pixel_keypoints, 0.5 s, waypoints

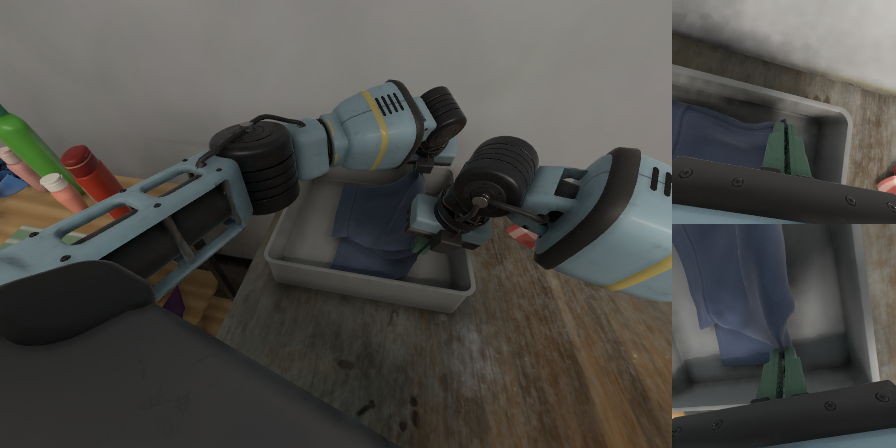R 157 42 478, -12 46 88, 97 25 0, 5. L 203 -134 635, 15 22 96, 98 10 -18, 3. Base. Head 26 49. Camera 1258, 0 -66 -75

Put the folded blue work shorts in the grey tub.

R625516573590555557600558555 L600411553597441542584440544 B500500500 E501500
